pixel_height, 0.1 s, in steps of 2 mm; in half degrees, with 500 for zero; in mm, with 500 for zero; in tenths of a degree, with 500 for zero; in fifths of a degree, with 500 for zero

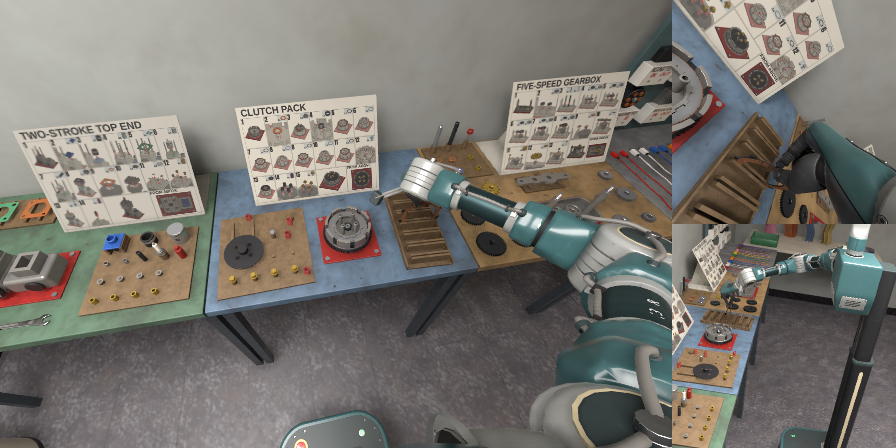R 219 591 523, 38 92 4, -13 1 99, 0, tips 15 38 125, 17 52 126, 6 44 74, -10 40 66, -21 39 59. Base. Head -11 53. Camera 1523, 0 80 60, 100 0 0

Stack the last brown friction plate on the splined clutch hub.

R415200466t501511496i501492496m500500498r500500497l501500497 B500500500
